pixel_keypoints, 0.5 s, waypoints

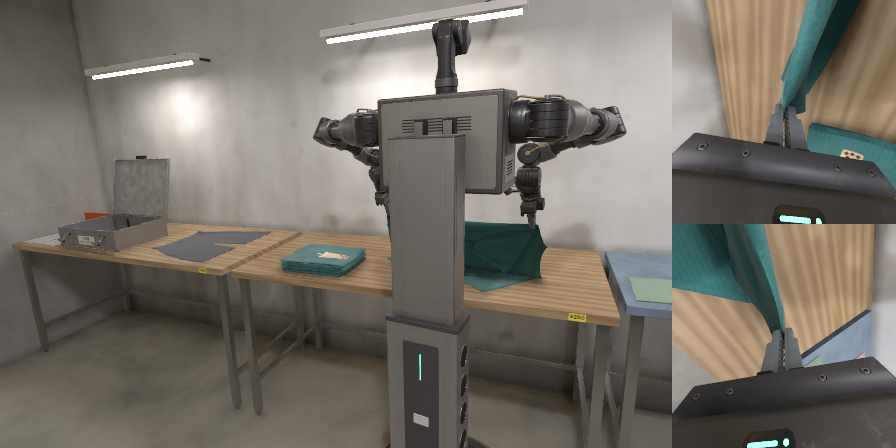R 743 0 1620, 30 80 53, 52 -60 61, 4. L 251 -54 1979, 30 80 53, -52 60 -61, 5. Base. Camera 646, -6 -97 -23

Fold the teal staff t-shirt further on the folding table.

R698426524699468522700461526 L554422516559455518560453514 B500500500
